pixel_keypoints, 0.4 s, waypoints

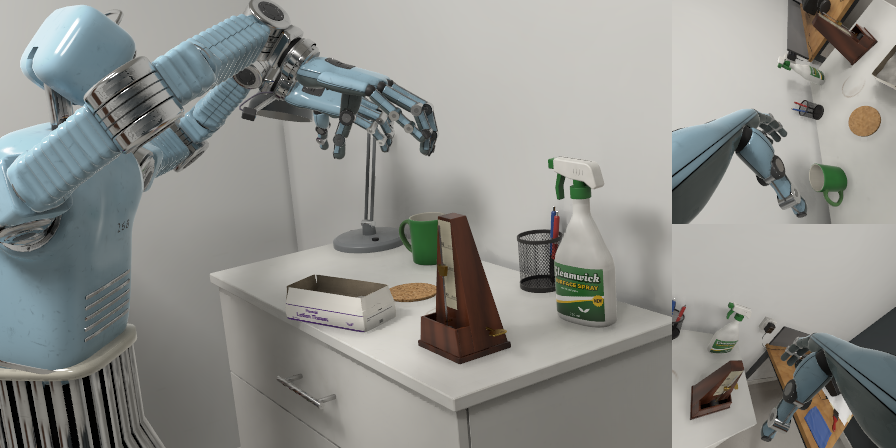R 68 -112 1435, 10 97 23, 96 -4 -28, 108, tips 16 23 126, 25 155 127, 7 155 127, -11 156 122, -28 156 103. L 35 -157 1911, 31 70 64, -89 -3 45, 108, tips 16 -23 126, 25 -155 127, 7 -155 127, -11 -156 122, -28 -156 103. Camera 571, -10 -97 -23

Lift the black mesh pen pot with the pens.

R538261500 L485372479495406493545426479
